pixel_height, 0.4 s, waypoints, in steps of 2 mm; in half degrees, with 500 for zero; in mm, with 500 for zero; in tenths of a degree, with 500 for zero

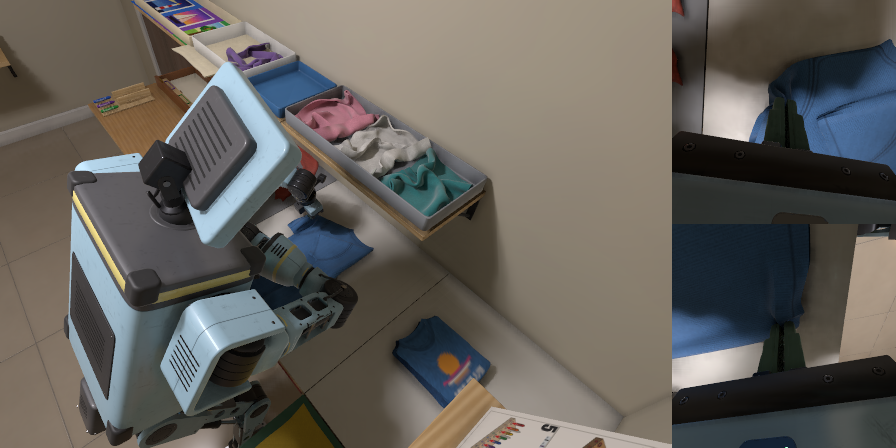R -258 1031 711, -17 97 20, -77 0 -64, 4. L -53 1009 925, 11 96 27, 63 14 -76, 2. Base. Camera 1831, 3 75 66, 100 -3 0

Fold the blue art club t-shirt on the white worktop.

R246266406510500510496 L318217418507500505498 B500500500
